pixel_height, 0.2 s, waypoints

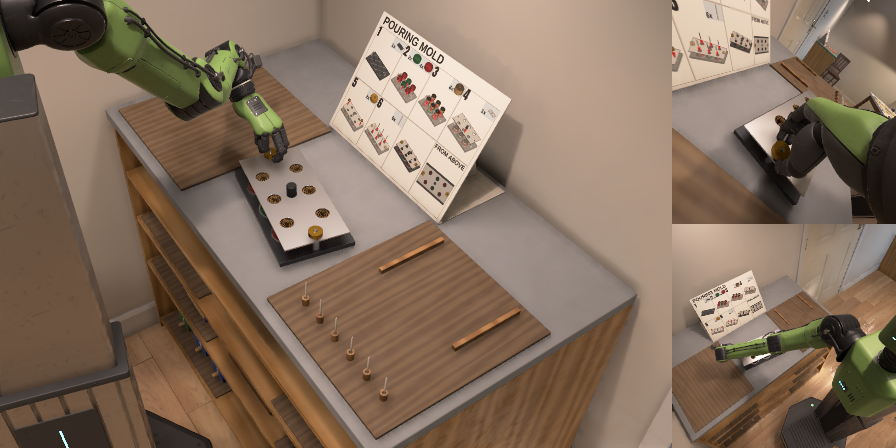R -131 1056 1327, 5 100 -3, 70 -6 -72, 29, tips 10 24 124, 24 66 124, 6 69 124, -10 41 59. Base. Camera 1120, 1 69 72, 100 -1 0

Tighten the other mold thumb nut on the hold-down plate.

R270150064501472504508t505497501i500506501m500502500r500499504 B500500500
